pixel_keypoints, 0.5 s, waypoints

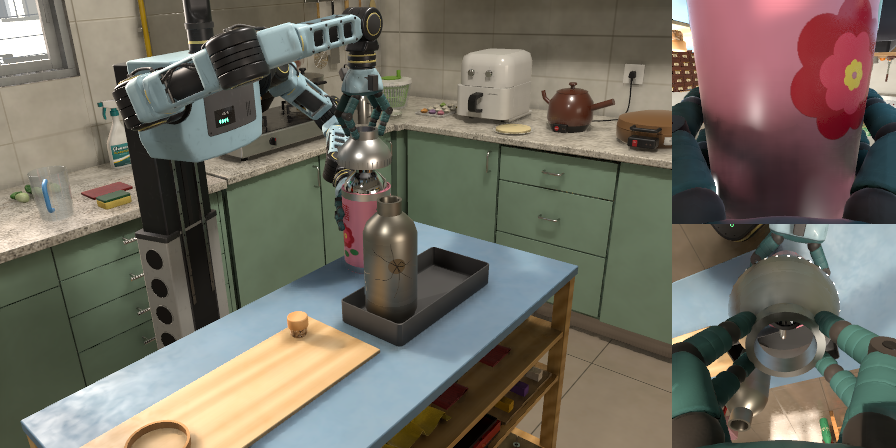R 60 -205 1296, 4 93 37, 88 -21 43, 42, tips 19 -28 130, 19 30 131, -19 32 131, -19 -30 130. L 71 -20 1376, 31 57 -76, 95 -16 27, 106, tips 19 61 131, 19 -62 131, -19 -64 130, -19 63 131. Base. Camera 627, -5 -92 -38

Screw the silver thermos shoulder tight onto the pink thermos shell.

R526308514518392516536387511t499519494i500467488m500468489r500529490 L513445500551481498507491501t500467503i500538503m501547503r501465504 B500500500
